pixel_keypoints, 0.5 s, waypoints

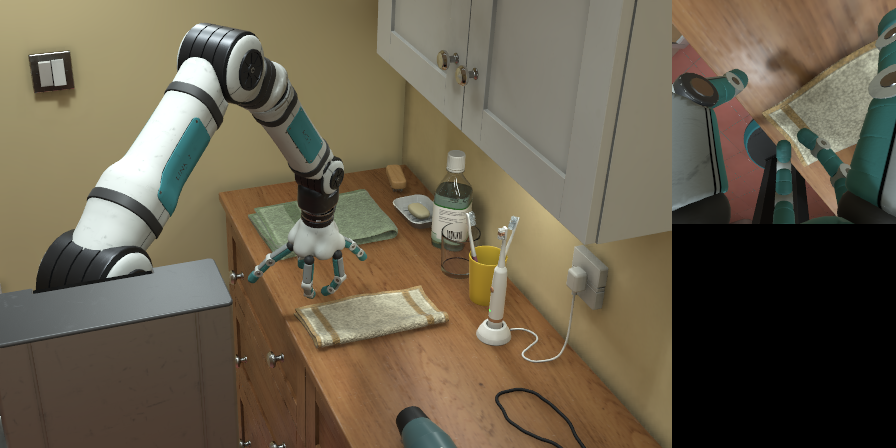R -40 114 1900, -4 82 57, 36 55 -76, 62, tips 0 -70 146, 112 -37 129, 14 19 146, -14 19 146, -111 -36 130. Camera 1982, 1 -87 -50

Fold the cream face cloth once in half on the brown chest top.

R507491446497557448514596443t500500500i500500500m500500500r500500500l500500500
